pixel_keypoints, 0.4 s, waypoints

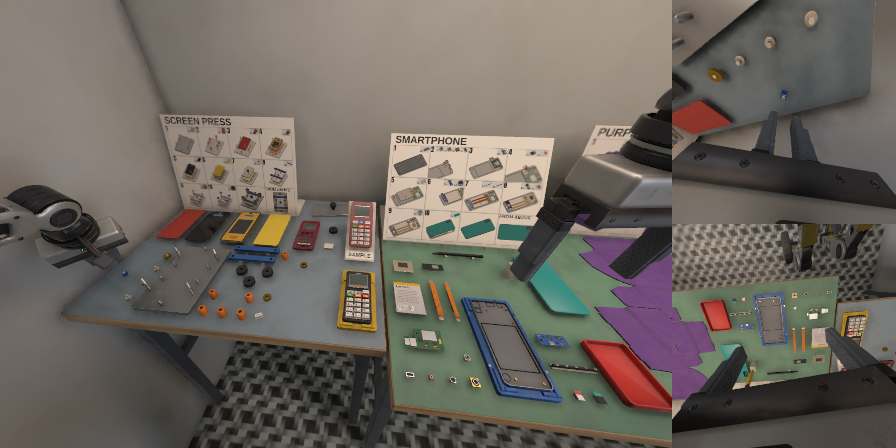R 269 48 250, 0 80 60, -100 2 -3, 110. L -533 86 528, -30 53 79, -72 42 -56, 19. Base. Camera 439, 0 -80 -60

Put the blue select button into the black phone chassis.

R835409499 L249521515268563513289550513 B500500500
